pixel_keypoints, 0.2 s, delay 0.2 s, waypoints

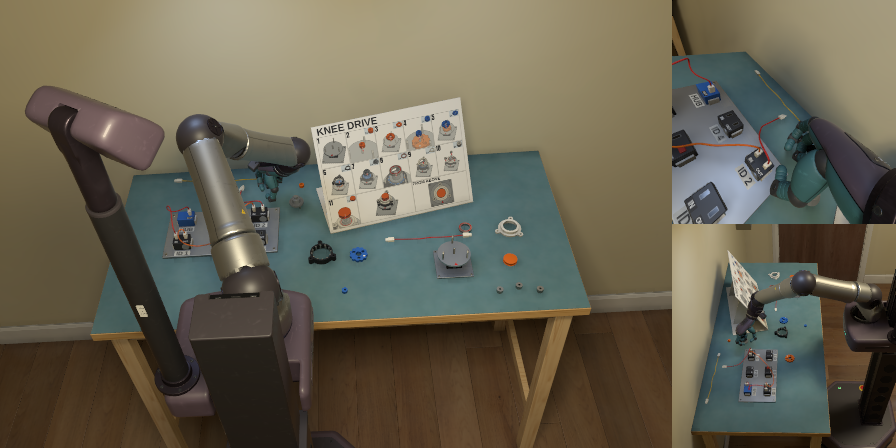R -198 -80 1960, -14 80 59, -47 -58 67, 13, tips 18 27 106, 18 67 107, 6 44 74, -10 40 66, -22 39 59. Base. Camera 1429, -7 -69 -72

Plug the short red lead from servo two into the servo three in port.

R416399509428454512419446514t500500500i500500500m500500500r500500500l501500500 B500500500
